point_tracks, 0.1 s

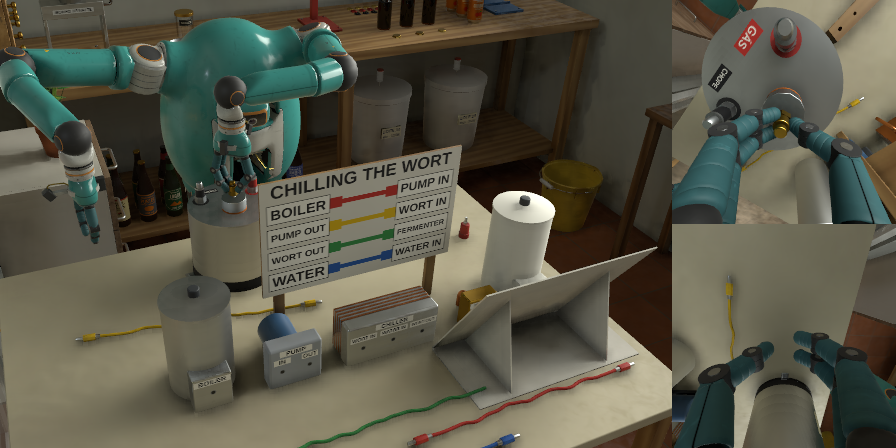R -546 19 1597, -2 84 55, -49 -49 72, 21, tips 0 -20 146, 12 19 147, -12 18 146. L -239 -90 1667, -5 82 56, 91 28 -32, 8, tips 0 13 145, 12 -12 146, -12 -13 147. Base. Camera 1877, 2 -84 -55
0: (81.9, 185.1, 1.531)
1: (93.5, 236.0, 1.582)
2: (89.1, 226.9, 1.612)
3: (0.000, -0.020, 0.146)
4: (0.012, 0.019, 0.147)
5: (-0.012, 0.018, 0.146)
10: (231.2, 138.9, 1.599)
11: (238.0, 186.2, 1.663)
12: (227.7, 183.1, 1.672)
13: (0.000, 0.013, 0.145)
14: (0.012, -0.012, 0.146)
15: (-0.012, -0.013, 0.147)
base: (0.000, 0.000, 0.000)

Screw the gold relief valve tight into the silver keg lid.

0: (81.9, 185.3, 1.531)
1: (93.5, 236.2, 1.582)
2: (89.1, 227.1, 1.612)
3: (0.000, -0.020, 0.145)
10: (231.6, 140.2, 1.600)
11: (236.8, 187.0, 1.665)
12: (229.5, 184.7, 1.671)
13: (0.000, 0.002, 0.140)
14: (0.012, -0.004, 0.143)
15: (-0.012, -0.003, 0.143)
